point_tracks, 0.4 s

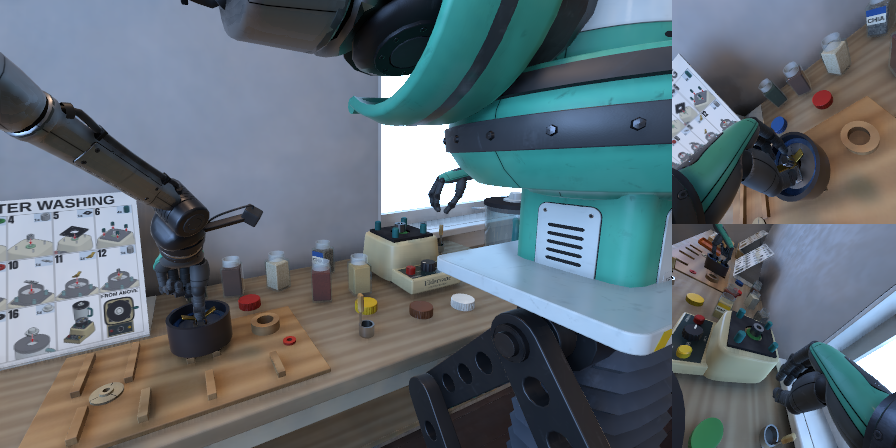R 311 -46 958, -23 94 25, -97 -24 0, 10, tips 15 35 124, 21 59 125, 4 60 125, -12 60 122, -27 62 109. L -240 146 571, 3 97 23, 49 19 -85, 14, tips 15 -26 124, 15 -68 125, 7 -43 74, -10 -40 66, -21 -39 59. Base. Camera 343, -3 -97 -24
0: (455.0, 166.7, 0.928)
1: (446.6, 208.3, 0.958)
2: (436.7, 205.9, 0.958)
3: (0.015, 0.035, 0.124)
4: (0.021, 0.059, 0.125)
5: (0.004, 0.060, 0.125)
6: (-0.012, 0.060, 0.122)
7: (-0.027, 0.062, 0.109)
10: (188.2, 240.8, 0.544)
11: (198.5, 311.2, 0.556)
12: (195.8, 303.2, 0.586)
13: (0.015, -0.026, 0.124)
14: (0.015, -0.068, 0.125)
15: (0.007, -0.043, 0.074)
16: (-0.010, -0.040, 0.066)
17: (-0.021, -0.039, 0.059)
base: (0.000, 0.000, 0.000)

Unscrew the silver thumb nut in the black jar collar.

0: (454.9, 166.7, 0.928)
1: (446.6, 208.3, 0.958)
2: (436.7, 205.9, 0.958)
5: (0.004, 0.059, 0.125)
7: (-0.027, 0.061, 0.109)
10: (187.8, 240.3, 0.543)
11: (193.4, 311.5, 0.554)
12: (199.5, 302.2, 0.587)
14: (0.016, -0.068, 0.125)
15: (0.006, -0.043, 0.074)
